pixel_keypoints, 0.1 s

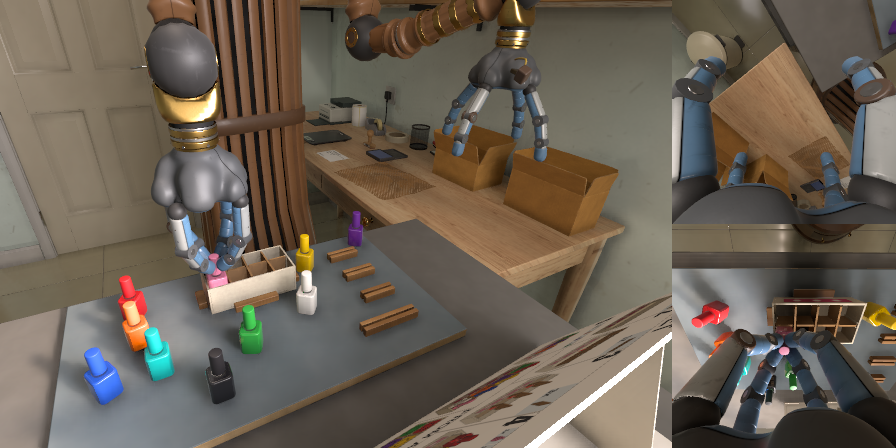R -190 53 585, -3 87 49, 95 17 -25, 11, tips 0 -15 178, 15 0 179, 0 15 179, -15 0 179. L 329 -181 807, -3 88 48, -79 28 -55, 195, tips 0 110 179, 110 0 179, 0 -110 179, -110 0 179. Camera 445, 2 -87 -49

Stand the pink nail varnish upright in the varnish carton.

R367448505372551502383555506t500510494i484501491m500485491r514499492 L665284500
